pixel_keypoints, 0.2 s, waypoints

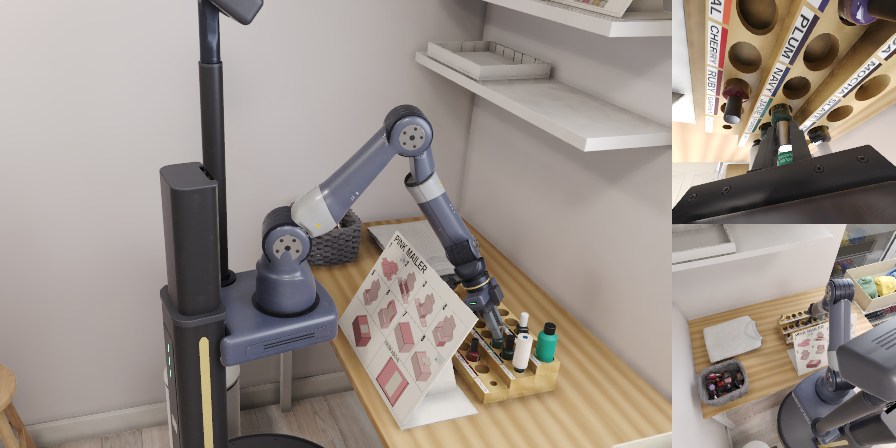R 397 262 1643, 42 90 14, 50 -36 79, 19. Base. Camera 1034, 4 -90 -44

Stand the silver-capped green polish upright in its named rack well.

R641593500657666497664650504 B500500500
